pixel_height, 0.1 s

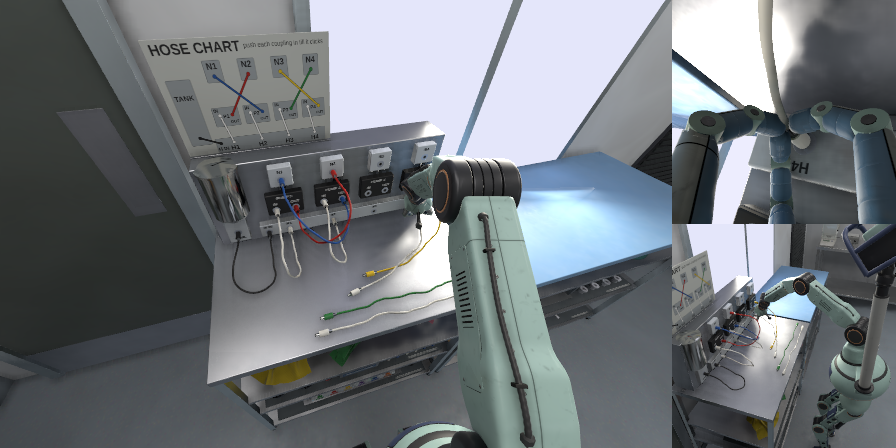R 313 651 730, 29 82 49, -81 -6 58, 3, tips 0 -7 133, 11 7 134, -9 1 131. Base. Head -15 45. Camera 696, 0 71 71, 100 0 0

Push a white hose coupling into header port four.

R415207046503502501497t500508495i490495493m506500496 B500500500 E499500
